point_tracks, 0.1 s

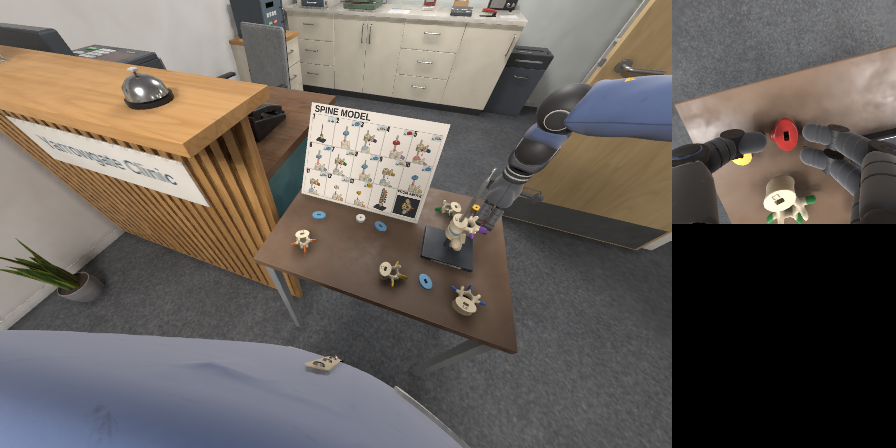R 469 -11 726, 0 63 78, -62 61 -50, 40, tips 0 -32 158, 15 31 160, -15 30 160. Base. Camera 575, -1 -63 -78
0: (500.8, 192.4, 0.633)
1: (482.3, 214.2, 0.741)
2: (476.8, 225.4, 0.711)
3: (0.000, -0.032, 0.158)
4: (0.015, 0.031, 0.160)
5: (-0.015, 0.030, 0.160)
base: (0.000, 0.000, 0.000)

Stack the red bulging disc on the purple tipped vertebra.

0: (499.3, 194.8, 0.638)
1: (481.2, 216.0, 0.746)
2: (475.7, 227.2, 0.717)
5: (-0.015, 0.031, 0.160)
